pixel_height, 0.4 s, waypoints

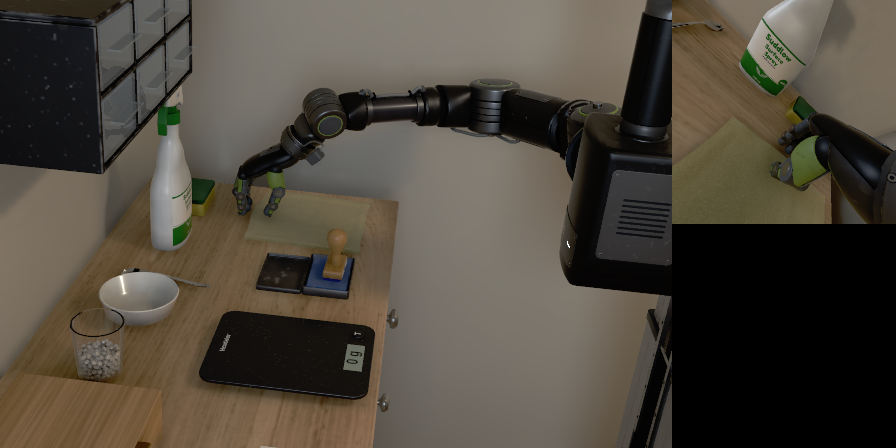R -94 694 1452, 0 100 0, -99 0 14, 26, tips 17 32 112, 25 76 114, 7 73 114, -11 74 112, -28 82 97. Camera 713, 3 44 90, 100 -6 0

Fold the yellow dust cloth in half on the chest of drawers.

R257207019500500500505t500494501i500499500m500500500r500500500l500495501
